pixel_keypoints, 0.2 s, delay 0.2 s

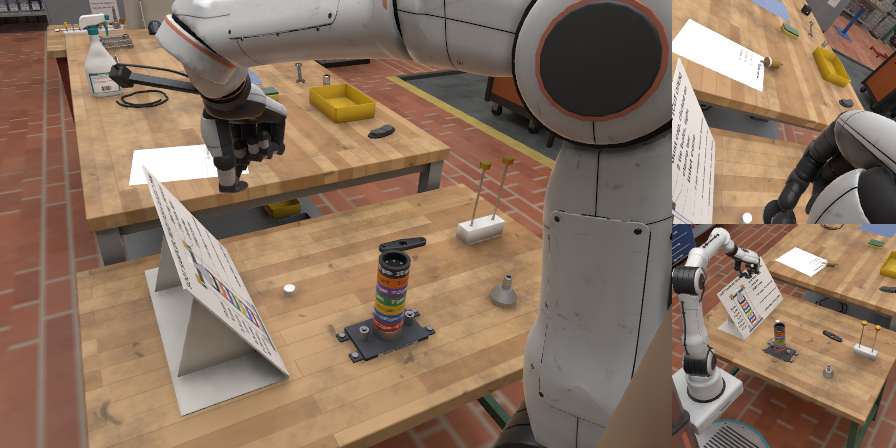R -160 -63 792, -3 84 55, 9 -54 84, 0, tips 24 53 154, 26 79 157, 9 62 97, -14 59 86, -30 57 78. Base. Camera 725, 3 -84 -55

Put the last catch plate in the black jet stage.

R453348518453456516457447516t500502499i501499499m500500500r500500500l500500500
